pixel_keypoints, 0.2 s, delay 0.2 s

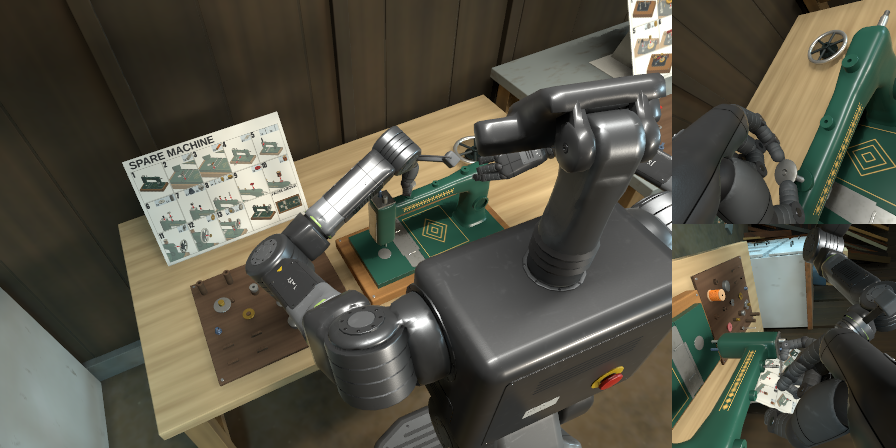R 321 -110 1073, -48 11 87, -79 37 -48, 10, tips 15 29 124, 15 64 125, 6 43 75, -10 40 66, -22 39 59. L 167 -89 1121, 9 64 76, -23 76 -61, 10, tips 17 -29 107, 18 -64 107, 6 -45 65, -10 -42 57, -22 -41 52. Base. Camera 1036, -8 -66 -75

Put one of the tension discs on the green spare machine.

R690406500650419502639428499t500500500i499501501m500500500r500500499l500500500 L573384503571448506572439500t499497498i501505497m500500500r500500500l501501501 B500500500
